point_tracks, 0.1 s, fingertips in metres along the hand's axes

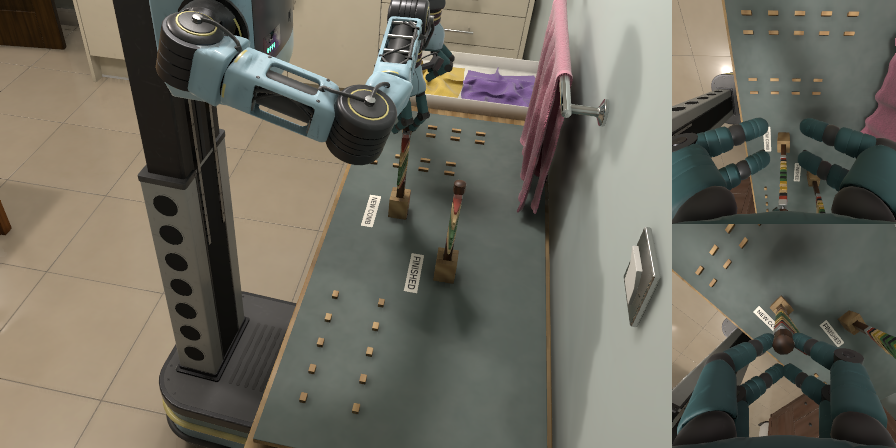R 128 -197 1332, 0 77 64, 57 53 -63, 15, tips 18 -16 130, 19 15 130, -19 6 127, -19 -6 127. L 183 -318 1471, -2 75 66, 98 16 -15, 26, tips 19 21 109, 19 -21 109, -19 -21 109, -19 21 109. Base. Camera 976, 2 -75 -66
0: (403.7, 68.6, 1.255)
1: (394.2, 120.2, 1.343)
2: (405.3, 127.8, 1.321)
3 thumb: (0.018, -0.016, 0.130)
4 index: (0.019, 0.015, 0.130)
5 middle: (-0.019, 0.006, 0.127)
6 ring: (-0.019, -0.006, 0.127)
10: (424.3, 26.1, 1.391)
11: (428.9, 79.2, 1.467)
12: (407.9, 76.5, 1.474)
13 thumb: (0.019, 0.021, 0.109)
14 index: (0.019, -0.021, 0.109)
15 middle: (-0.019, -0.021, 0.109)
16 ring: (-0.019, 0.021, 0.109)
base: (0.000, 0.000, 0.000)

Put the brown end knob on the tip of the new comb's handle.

0: (402.2, 67.7, 1.259)
1: (396.4, 120.2, 1.343)
2: (400.0, 125.4, 1.328)
3 thumb: (0.018, -0.006, 0.126)
4 index: (0.019, -0.003, 0.122)
5 middle: (-0.019, 0.000, 0.123)
6 ring: (-0.019, 0.000, 0.123)
10: (424.2, 26.3, 1.392)
11: (429.0, 79.3, 1.467)
12: (407.8, 76.6, 1.474)
14 index: (0.019, -0.021, 0.108)
15 middle: (-0.019, -0.021, 0.108)
16 ring: (-0.019, 0.021, 0.108)
